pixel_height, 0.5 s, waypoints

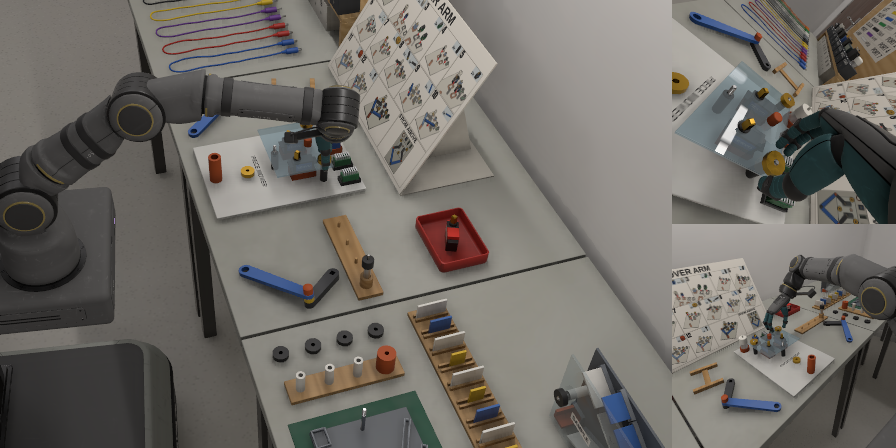R 20 1070 1244, 0 100 0, -6 0 100, 36, tips 13 15 104, 18 63 105, 4 64 105. Camera 1134, 3 71 71, 100 -4 0

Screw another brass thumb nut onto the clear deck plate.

R324156063500501499490t500506500i500496500m500495500
